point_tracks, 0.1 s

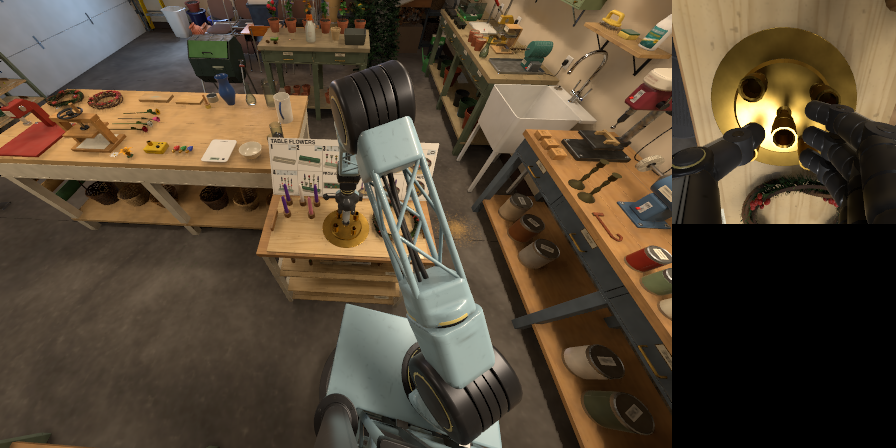R 48 -36 1065, 1 56 83, 7 -83 56, 40, tips 0 -33 176, 30 30 178, 0 31 178, -30 30 178. Camera 965, 0 -56 -83
0: (346.0, 198.7, 0.965)
1: (344.9, 220.5, 1.048)
2: (345.5, 210.2, 1.082)
3: (0.000, -0.033, 0.176)
4: (0.030, 0.030, 0.178)
5: (0.000, 0.031, 0.178)
6: (-0.030, 0.030, 0.178)

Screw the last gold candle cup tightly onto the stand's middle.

0: (346.4, 198.8, 0.966)
1: (347.5, 220.3, 1.049)
2: (343.2, 210.5, 1.081)
